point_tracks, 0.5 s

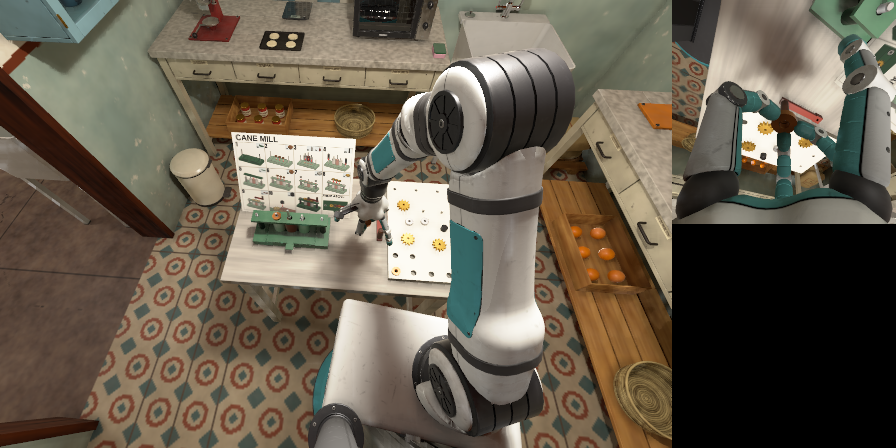R 96 -3 895, 1 50 87, 47 -77 44, 24, tips 0 -20 132, 89 -29 145, 12 17 132, -12 16 132, -89 -29 145. Base. Camera 926, 0 -50 -87
0: (369.3, 200.3, 0.791)
1: (362.7, 227.5, 0.886)
2: (368.6, 216.6, 0.905)
3: (0.000, -0.020, 0.132)
4: (0.089, -0.029, 0.145)
5: (0.012, 0.017, 0.132)
6: (-0.012, 0.016, 0.132)
7: (-0.089, -0.029, 0.145)
base: (0.000, 0.000, 0.000)

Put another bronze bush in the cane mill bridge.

0: (328.6, 184.9, 0.803)
1: (327.9, 211.9, 0.900)
2: (330.7, 204.5, 0.914)
3: (0.000, -0.015, 0.129)
5: (0.009, 0.011, 0.129)
6: (-0.009, 0.012, 0.129)
7: (-0.089, -0.029, 0.146)
